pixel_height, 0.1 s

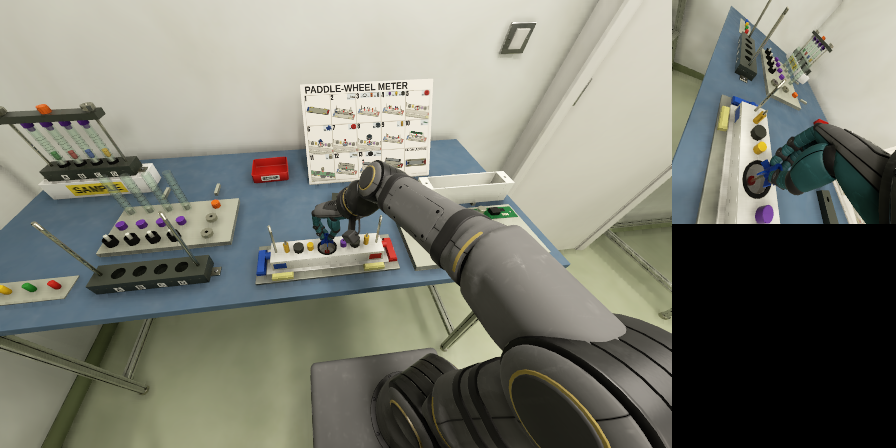R -21 436 372, -1 100 2, -83 -2 56, 4, tips 13 31 104, 20 47 106, 5 48 105. Base. Head -7 47. Camera 529, 0 73 68, 100 0 0

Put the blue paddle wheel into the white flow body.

R326236087502500502496t500509497i499494498m500495498 B500500500
